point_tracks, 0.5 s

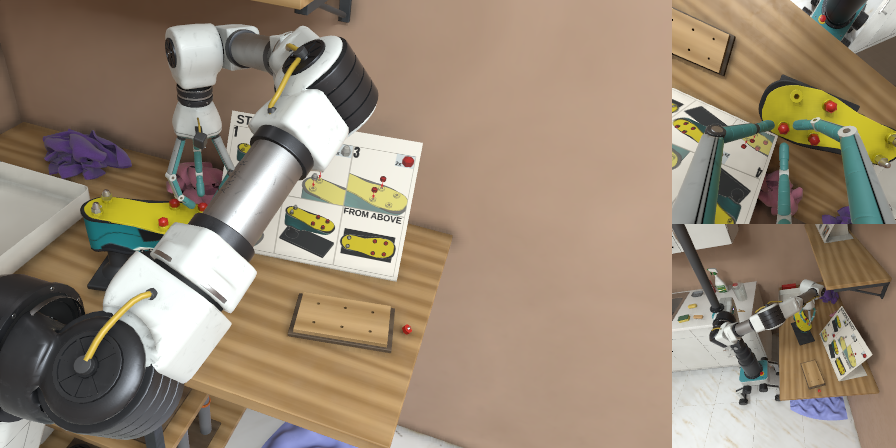R -257 -49 1109, -8 80 60, -96 -22 16, 33, tips 0 -23 200, 20 11 200, -20 12 199. Camera 840, 8 -80 -60
0: (197.4, 142.2, 1.037)
1: (214.0, 200.4, 1.104)
2: (188.2, 194.5, 1.113)
3: (0.000, -0.023, 0.200)
4: (0.020, 0.011, 0.200)
5: (-0.020, 0.012, 0.199)

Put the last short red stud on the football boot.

0: (238.0, 146.6, 1.014)
1: (252.2, 205.9, 1.081)
2: (225.8, 199.6, 1.090)
4: (0.020, 0.011, 0.199)
